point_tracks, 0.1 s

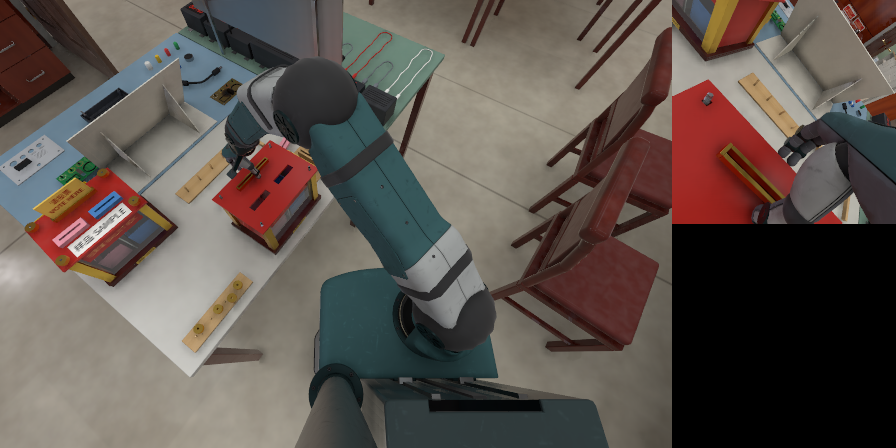R -260 -159 860, 21 40 89, -81 -43 39, 60, tips 15 10 124, 21 84 125, 4 84 125. Base. Head 0 66. Camera 1717, 0 -41 -91
0: (224.9, 143.1, 0.753)
1: (256.6, 174.2, 0.845)
2: (237.9, 164.5, 0.875)
3: (0.015, 0.010, 0.124)
4: (0.021, 0.084, 0.125)
5: (0.004, 0.084, 0.125)
base: (0.000, 0.000, 0.000)
head: (-0.001, 1.151)

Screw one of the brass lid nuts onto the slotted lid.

0: (224.9, 143.0, 0.753)
1: (257.0, 174.4, 0.844)
2: (237.5, 164.3, 0.876)
3: (0.015, 0.008, 0.124)
4: (0.021, 0.085, 0.125)
5: (0.004, 0.085, 0.125)
